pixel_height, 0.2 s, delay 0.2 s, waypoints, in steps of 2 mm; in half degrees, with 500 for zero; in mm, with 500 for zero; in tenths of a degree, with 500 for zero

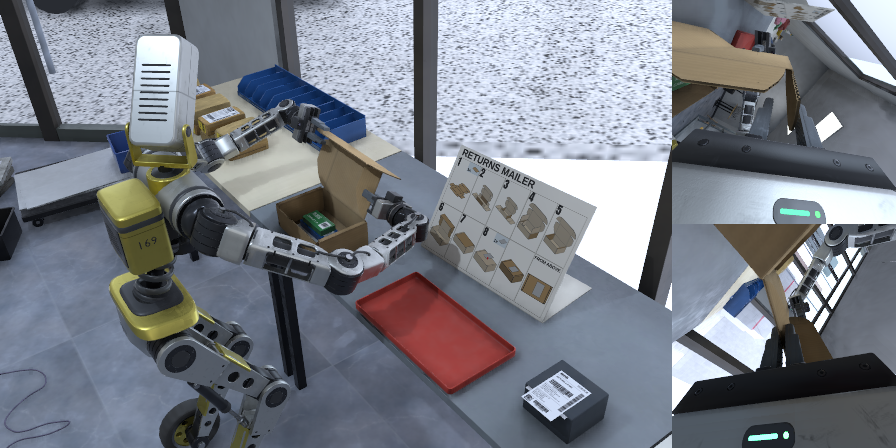R 20 1006 1601, -55 0 84, -74 -47 -48, 6. L -102 913 1796, 55 0 -84, 33 -92 21, 30. Base. Camera 1948, -4 57 82, 100 7 0

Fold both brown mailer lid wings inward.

R368193472500500500498 L312127518500500499503 B500500500
